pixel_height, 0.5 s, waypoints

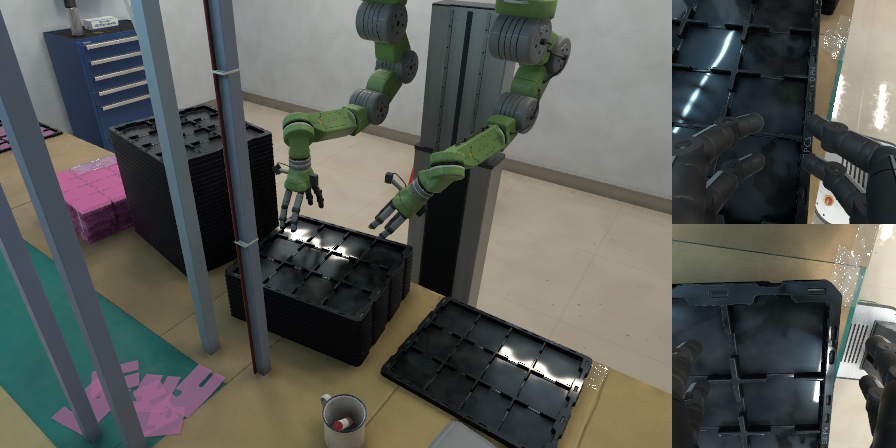R -100 717 1214, 0 100 0, 48 0 88, 126, tips 18 -74 147, 18 74 147, -18 74 147, -18 -74 147. L 117 703 1126, -58 79 21, 39 4 92, 32, tips 18 24 146, 18 -24 146, -18 -24 146, -18 24 146. Camera 909, 0 53 85, 100 1 0

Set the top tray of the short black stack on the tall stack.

R302213193r500500500 L393224202499503486501t500500500i500500500m500500500r500500500
